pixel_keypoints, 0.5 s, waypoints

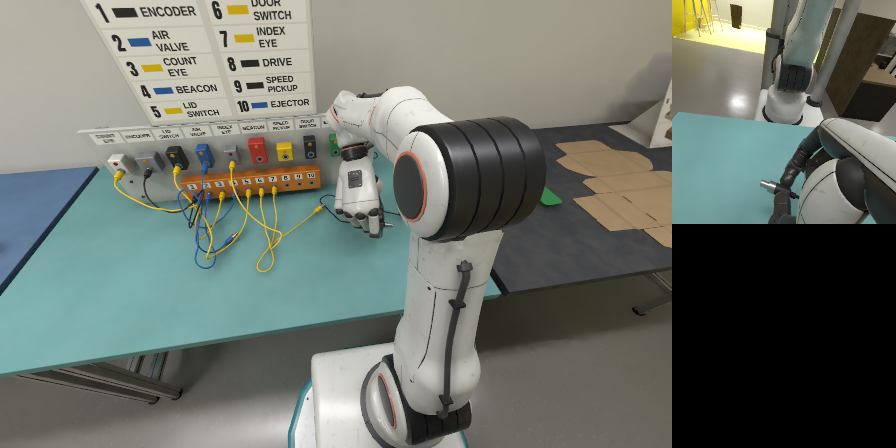R 118 8 663, 37 61 70, -18 79 -59, 0, tips 25 50 154, 26 80 156, 9 64 89, -15 61 79, -31 59 72. Base. Head -8 49. Camera 1410, 0 -66 -75

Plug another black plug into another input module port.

R518461441530497465531503472t501509496i502492496m500500500r501501500l501500500 B500500500 E501500
